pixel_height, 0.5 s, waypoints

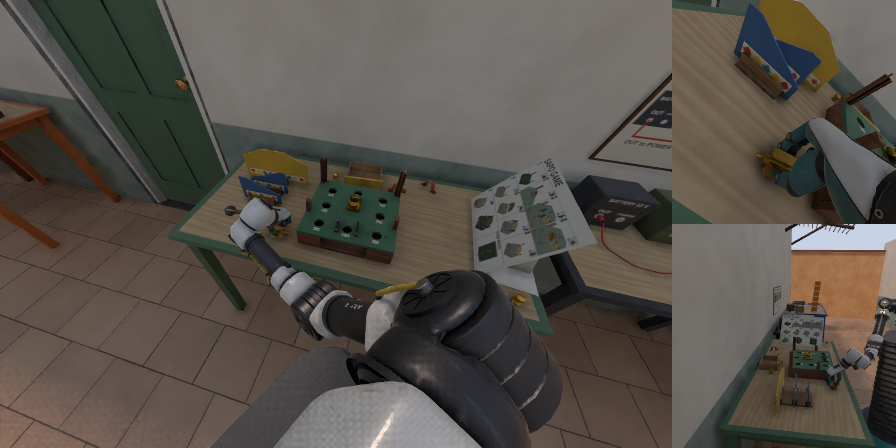R -195 642 540, 0 100 0, 16 0 99, 12, tips 14 30 124, 25 57 126, 6 57 125, -10 40 64, -21 39 58. Base. Head -46 46. Camera 665, 3 74 67, 100 -4 0

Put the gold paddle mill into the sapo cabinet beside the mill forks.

R272211119500500500488t502518495i497488496m500493496r500500496l500501496 B500500500
